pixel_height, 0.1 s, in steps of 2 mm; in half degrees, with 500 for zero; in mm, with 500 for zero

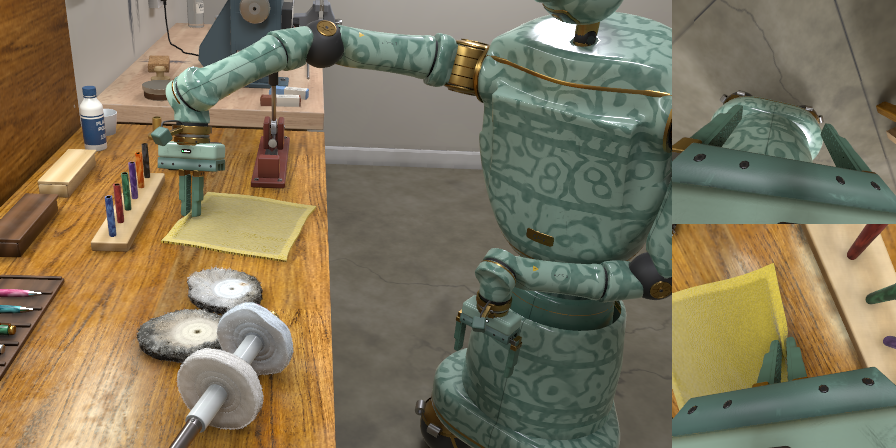R -238 527 1082, 0 95 -31, -98 7 20, 9. L 350 847 1099, 0 100 0, -73 0 69, 110. Camera 1343, 2 45 89, 100 -5 0

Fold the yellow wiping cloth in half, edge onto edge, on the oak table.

R193210407501500500495 L482356248
